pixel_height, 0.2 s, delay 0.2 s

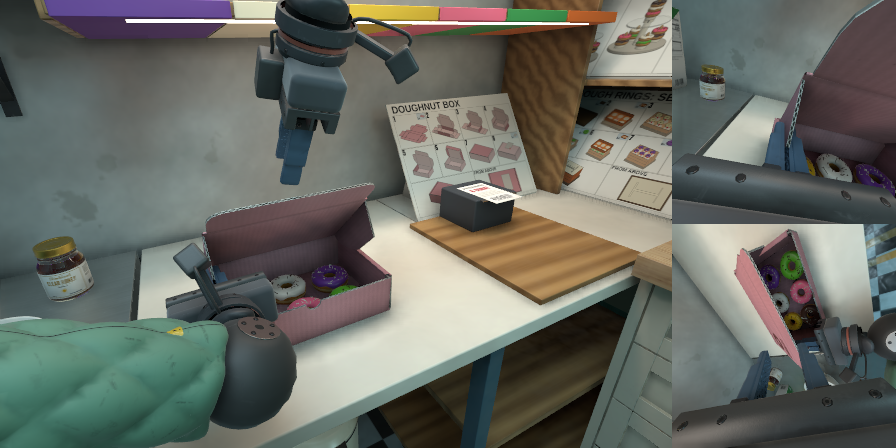R -58 93 392, -30 89 35, 20 41 -89, 36. L -181 254 412, -45 9 89, 89 -2 45, 2. Base. Camera 354, -2 40 91, 100 4 0

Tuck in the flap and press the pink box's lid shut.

R251169247496485478505 L210276100500500500498 B500500500
